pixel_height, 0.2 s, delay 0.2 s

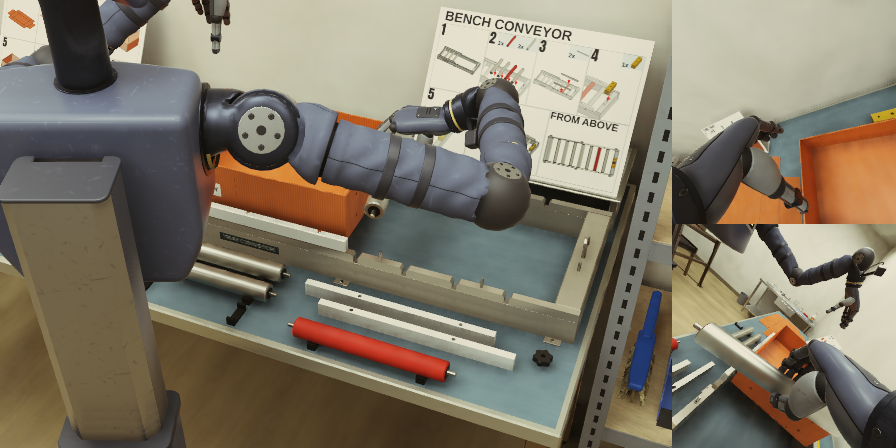R 83 904 1322, -38 92 10, -90 -39 19, 29, tips 16 24 124, 21 69 125, 4 68 126, -12 67 122, -28 65 110. L -236 758 1553, 0 100 0, -3 0 -100, 96, tips 15 12 123, 21 -106 124, 4 -106 125, -13 -107 122, -28 -104 102. Base. Camera 1132, -1 62 79, 100 2 0

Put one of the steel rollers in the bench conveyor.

R410166200503522515485t501542481i499477492m501487495r500493498l500501500 L219032374 B500500500
